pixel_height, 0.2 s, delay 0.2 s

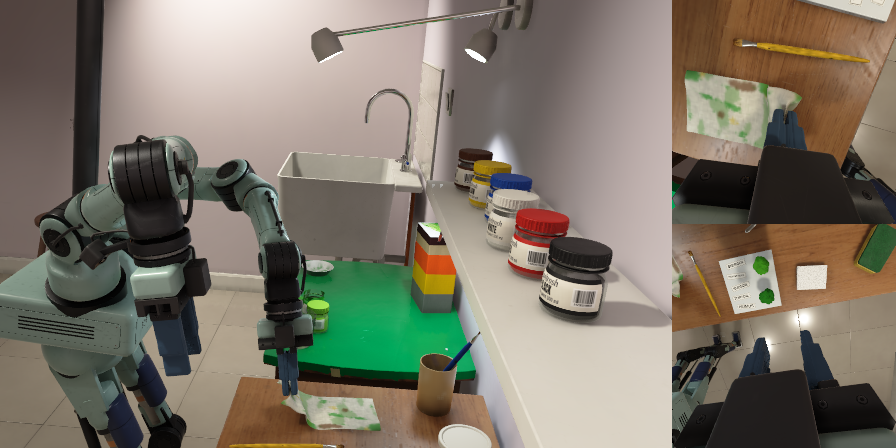R -159 382 679, 18 98 -1, -4 0 -100, 39. L -42 608 988, 14 94 -30, -99 13 -6, 4. Camera 668, 2 29 96, 100 -6 0

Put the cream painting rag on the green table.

R182354285 L309354119501499490496
